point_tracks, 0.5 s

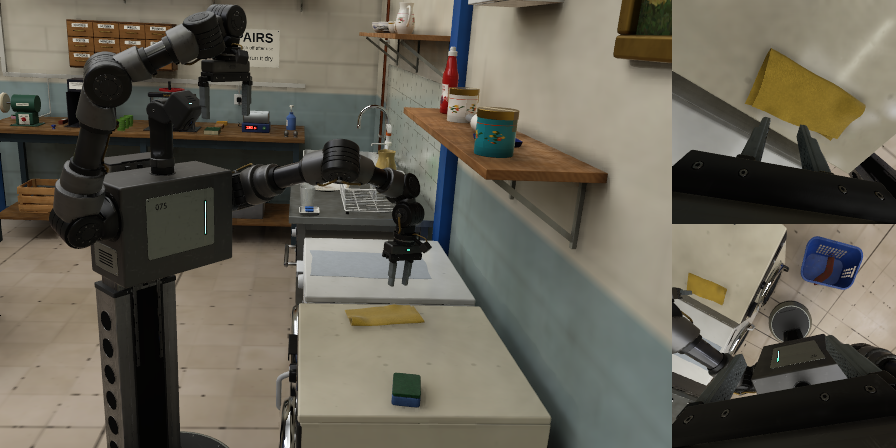R -262 -268 1515, -4 96 29, -67 19 -72, 110. L 186 172 1894, -12 96 24, -88 1 -47, 38. Camera 806, 4 -96 -29
0: (224.9, 59.3, 1.480)
1: (246.2, 109.4, 1.561)
2: (203.1, 112.8, 1.468)
10: (403.0, 242.1, 1.865)
11: (389.0, 280.9, 1.881)
12: (405.3, 279.9, 1.908)

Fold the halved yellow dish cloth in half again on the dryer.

0: (224.9, 59.2, 1.480)
1: (246.2, 109.3, 1.562)
2: (203.0, 112.7, 1.468)
10: (410.6, 239.1, 1.865)
11: (395.2, 276.8, 1.891)
12: (414.5, 277.3, 1.905)
